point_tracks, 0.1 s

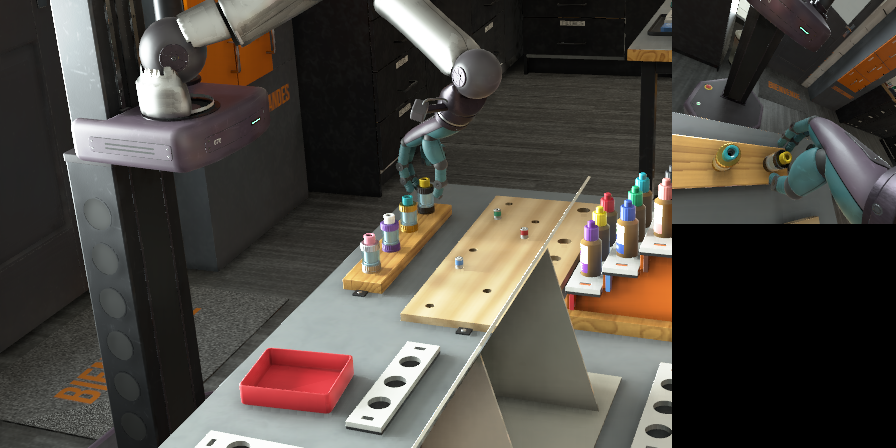R 149 -62 1878, 8 93 37, -65 -23 72, 41, tips 15 18 124, 24 75 125, 6 74 125, -10 40 65, -21 39 58. Base. Camera 733, -8 -92 -38
0: (420.1, 117.2, 1.834)
1: (437.2, 189.8, 1.856)
2: (411.3, 182.2, 1.901)
3: (0.015, 0.018, 0.124)
4: (0.024, 0.075, 0.125)
5: (0.006, 0.074, 0.125)
6: (-0.010, 0.040, 0.065)
7: (-0.021, 0.039, 0.058)
base: (0.000, 0.000, 0.000)

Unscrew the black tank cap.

0: (420.4, 116.7, 1.832)
1: (426.8, 191.6, 1.849)
2: (421.7, 179.0, 1.906)
4: (0.024, 0.074, 0.125)
6: (-0.010, 0.040, 0.066)
7: (-0.021, 0.038, 0.059)
